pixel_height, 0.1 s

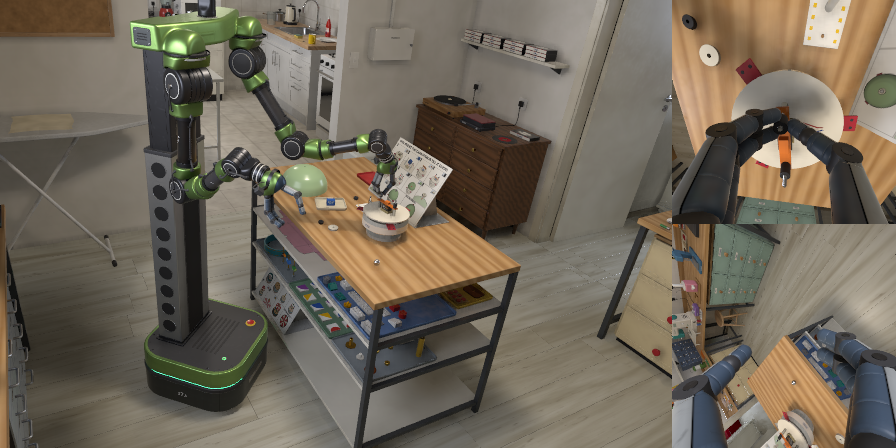R -75 766 1480, 56 78 -29, -75 62 22, 72, tips 0 -45 145, 12 44 147, -12 44 147. L 274 918 2057, -6 100 -4, 88 7 47, 6, tips 0 12 144, 12 -12 146, -12 -12 146. Base. Camera 1093, 4 47 88, 100 -9 0

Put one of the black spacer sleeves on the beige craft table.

R289215327500500500501t500500500i500500500m500500500 L382187194500500500494t500497498i500503499m500505498 B500500500
